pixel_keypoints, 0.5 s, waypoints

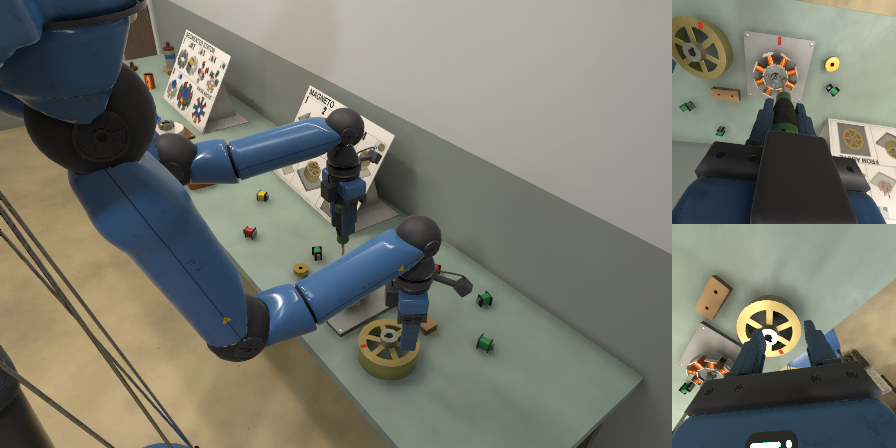R 134 203 953, -1 81 58, -2 58 -81, 55. L 15 1 1073, 0 81 58, -54 -50 68, 30. Base. Camera 836, 1 -81 -59

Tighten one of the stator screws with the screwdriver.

R575588500 L507424496502497482511498511 B500500500
